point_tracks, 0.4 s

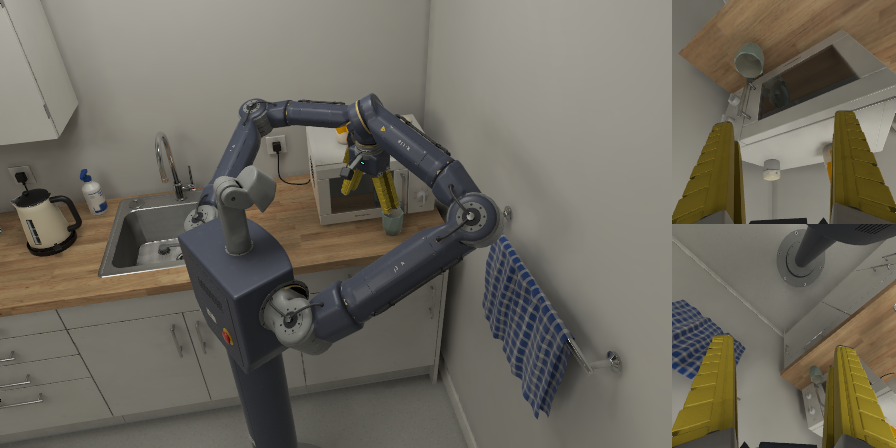R 87 -58 1343, 5 79 61, -73 -39 56, 110. L 107 -222 1832, 16 45 88, -96 -13 24, 110. Camera 2176, -5 -79 -61
0: (368.3, 159.9, 1.270)
1: (388.8, 209.9, 1.306)
2: (349.8, 191.5, 1.379)
10: (361.6, 139.3, 1.726)
11: (347.6, 157.7, 1.848)
12: (383.9, 161.4, 1.816)

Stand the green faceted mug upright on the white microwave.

0: (368.3, 159.9, 1.270)
1: (388.7, 209.9, 1.306)
2: (349.8, 191.4, 1.379)
10: (373.4, 165.8, 1.736)
11: (360.0, 181.2, 1.860)
12: (396.0, 185.9, 1.824)
